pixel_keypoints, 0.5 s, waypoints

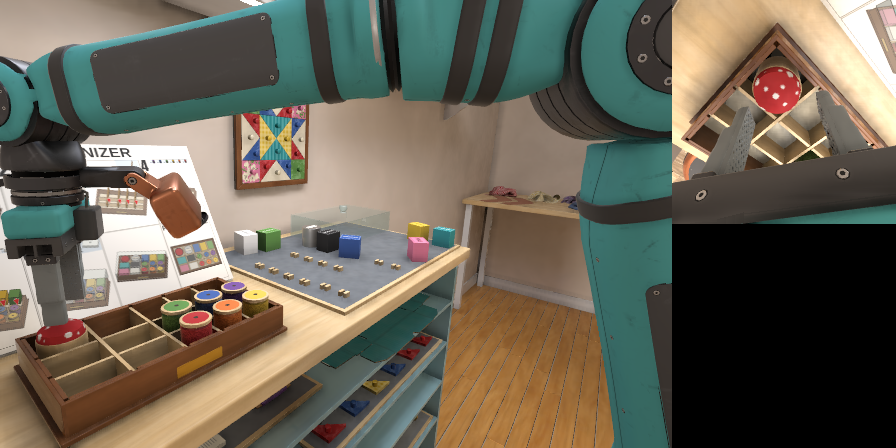R -324 92 424, -3 97 23, -35 -23 91, 57. Camera 1136, 4 -97 -22

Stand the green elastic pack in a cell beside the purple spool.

R351426808365547836355528773
